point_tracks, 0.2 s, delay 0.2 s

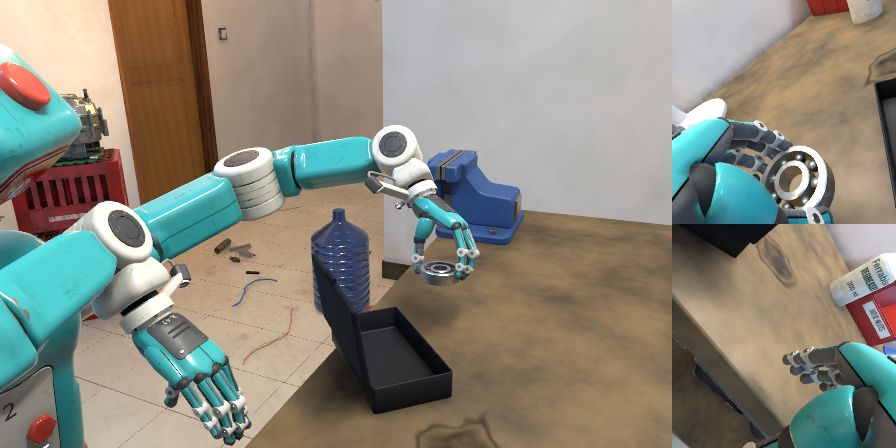R -112 160 472, 3 94 33, 89 12 -44, 63, tips 10 -8 81, 14 69 82, 3 70 83, -8 70 80, -19 69 68. L 122 54 653, -11 99 -5, -81 -6 59, 41, tips 10 -6 82, 14 -56 82, 3 -57 83, -9 -53 80, -18 -52 72. Camera 347, -4 -94 -33
0: (187.4, 283.0, 0.433)
1: (167.6, 397.1, 0.490)
2: (244.0, 423.5, 0.454)
3: (0.010, -0.008, 0.081)
4: (0.014, 0.069, 0.082)
5: (0.003, 0.070, 0.083)
6: (-0.008, 0.070, 0.080)
7: (-0.019, 0.069, 0.068)
10: (448.3, 168.7, 0.659)
11: (415.2, 265.7, 0.671)
12: (462.1, 271.3, 0.635)
13: (0.010, -0.006, 0.082)
14: (0.014, -0.056, 0.082)
15: (0.003, -0.057, 0.083)
16: (-0.009, -0.053, 0.080)
17: (-0.018, -0.052, 0.072)

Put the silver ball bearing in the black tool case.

0: (187.3, 283.1, 0.433)
1: (167.7, 397.2, 0.490)
2: (244.1, 423.6, 0.454)
10: (446.1, 174.1, 0.632)
11: (409.8, 272.2, 0.650)
12: (440.0, 280.5, 0.614)
13: (0.011, -0.029, 0.077)
14: (0.013, -0.045, 0.081)
15: (0.003, -0.049, 0.082)
16: (-0.008, -0.051, 0.080)
